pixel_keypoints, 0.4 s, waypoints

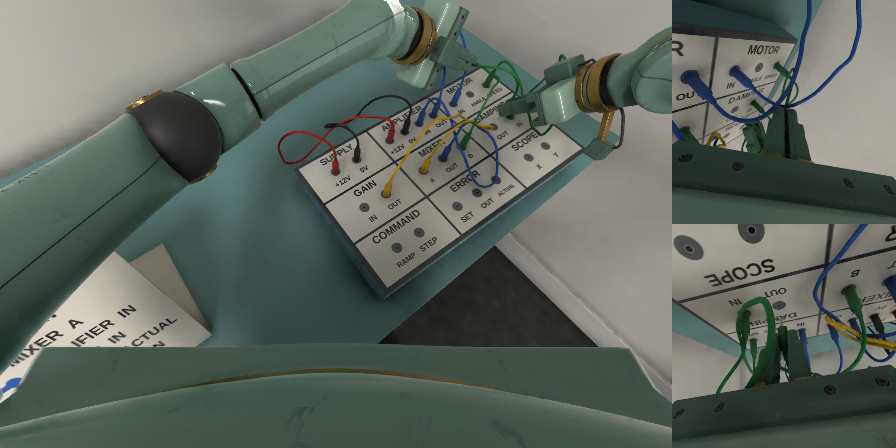R 303 -204 514, -35 -17 92, -83 52 -22, 10. L 222 -275 503, 83 -6 56, 31 -78 -54, 2. Base. Head 0 66. Camera 501, 0 -40 -91

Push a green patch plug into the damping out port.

R746303512674324507666331512 L582228499631249502626265497 B500500500
